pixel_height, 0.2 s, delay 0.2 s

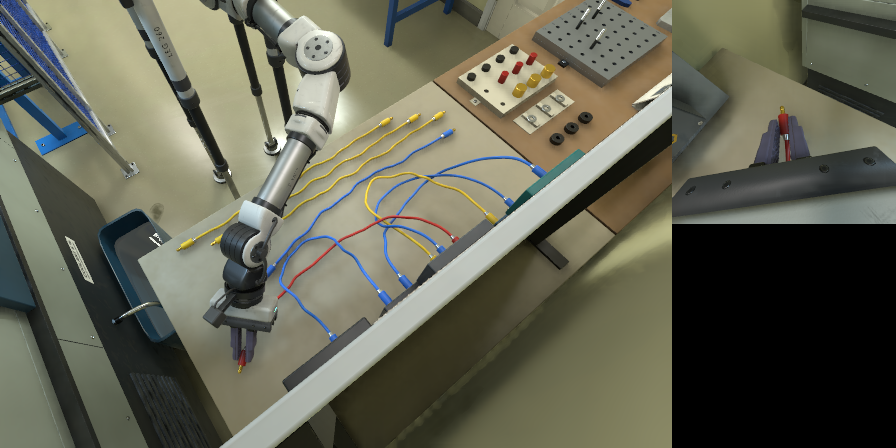R -180 715 70, -11 71 -70, -99 0 16, 14. Base. Camera 769, -1 90 43, 100 1 0

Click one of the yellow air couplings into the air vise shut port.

R243364023500497500487 B500500500
